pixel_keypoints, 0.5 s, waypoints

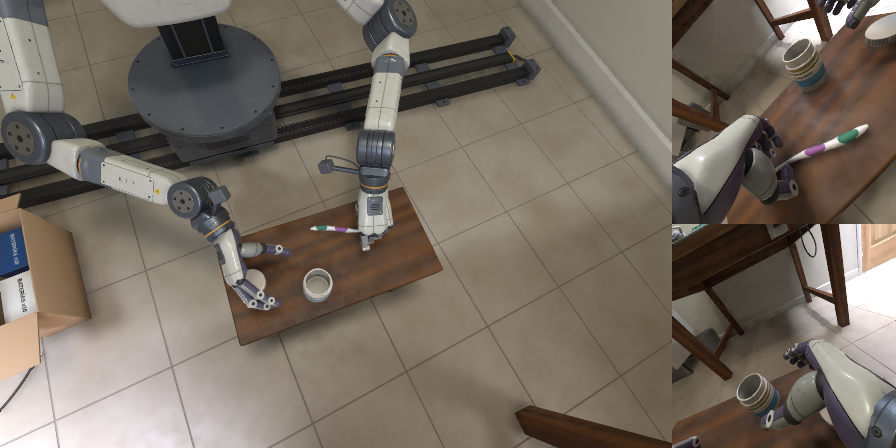R -115 106 636, 82 33 47, -15 91 -37, 91, tips 15 -6 124, 21 100 125, 4 100 125, -12 100 122, -28 100 105. L 61 19 771, -8 36 93, -11 -93 35, 17, tips 17 -25 106, 17 -69 107, 6 -44 75, -10 -40 67, -22 -39 59. Camera 1032, 8 -36 -93

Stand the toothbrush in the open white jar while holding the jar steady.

R384552500448538500436618500t500500500i500501500m500499500r500500500 L532483512523503508524520512t500497500i500503500m500500499r500500499l500500500
